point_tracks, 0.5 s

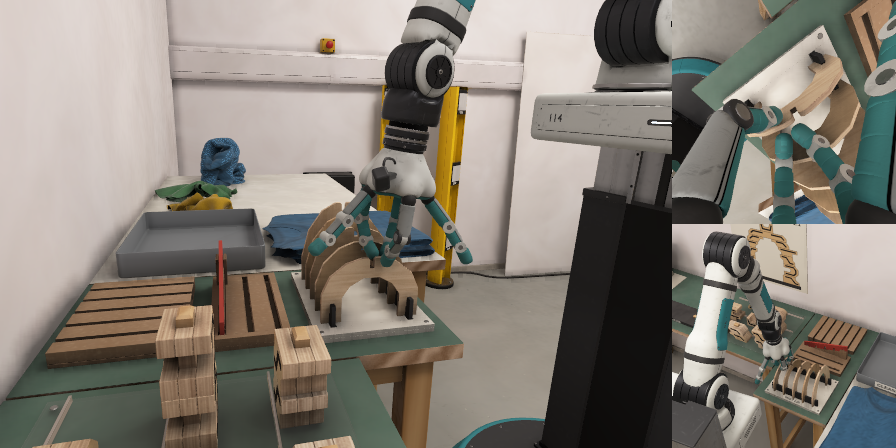R 68 41 637, -16 95 25, -26 -29 92, 15, tips 0 -16 146, 110 -36 132, 9 12 147, -9 13 147, -112 -36 130. Base. Camera 320, 2 -96 -26
0: (398.4, 169.8, 0.606)
1: (386.6, 256.1, 0.621)
2: (377.8, 247.5, 0.653)
3: (0.000, -0.016, 0.146)
4: (0.110, -0.036, 0.132)
5: (0.009, 0.012, 0.147)
6: (-0.009, 0.013, 0.147)
7: (-0.112, -0.036, 0.130)
base: (0.000, 0.000, 0.000)

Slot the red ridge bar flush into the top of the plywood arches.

0: (366.0, 136.5, 0.599)
1: (356.6, 224.1, 0.619)
2: (344.2, 216.4, 0.647)
3: (0.000, -0.015, 0.146)
4: (0.114, -0.037, 0.128)
6: (-0.008, 0.012, 0.147)
7: (-0.112, -0.037, 0.130)
